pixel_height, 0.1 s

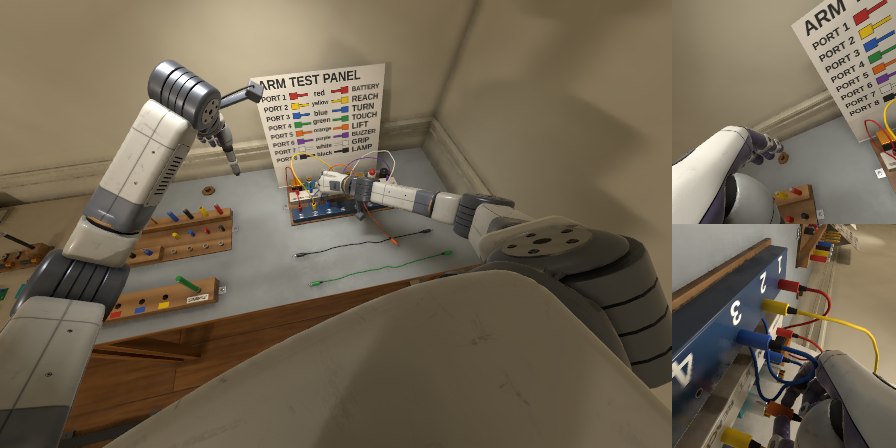R -31 661 622, -13 51 85, -99 -1 -14, 2, tips 18 34 106, 18 57 108, 7 44 66, -10 42 59, -22 40 53. L -255 386 445, 0 100 0, 46 0 -89, 96, tips 15 12 123, 21 -106 124, 4 -106 125, -13 -107 122, -28 -104 102. Base. Camera 741, 0 84 54, 100 0 0

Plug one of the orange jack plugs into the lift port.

R327181071500500500499t500502499i500497498m500500500r500500500l500500500 L229154356 B500500500
